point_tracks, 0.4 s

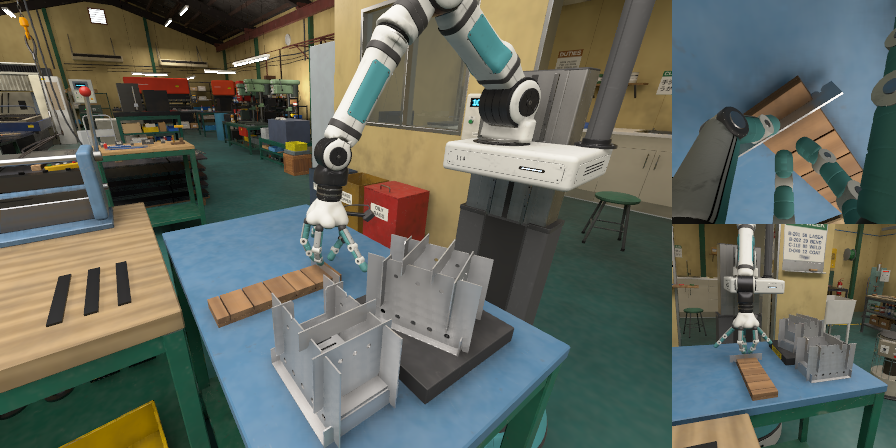R -30 81 773, -9 94 32, -82 11 -56, 24, tips 0 -20 147, 113 -37 129, 12 16 147, -12 16 147, -112 -37 129. Base. Camera 427, 0 -93 -38
0: (326.8, 209.5, 0.735)
1: (330.2, 254.3, 0.786)
2: (315.2, 257.3, 0.761)
3: (0.000, -0.020, 0.147)
4: (0.113, -0.037, 0.129)
5: (0.012, 0.016, 0.147)
6: (-0.012, 0.016, 0.147)
7: (-0.112, -0.037, 0.129)
base: (0.000, 0.000, 0.000)

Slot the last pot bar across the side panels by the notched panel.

0: (327.3, 213.6, 0.738)
1: (329.6, 258.1, 0.787)
2: (316.8, 260.8, 0.765)
3: (0.000, -0.016, 0.147)
5: (0.009, 0.013, 0.147)
6: (-0.009, 0.013, 0.147)
7: (-0.113, -0.037, 0.129)
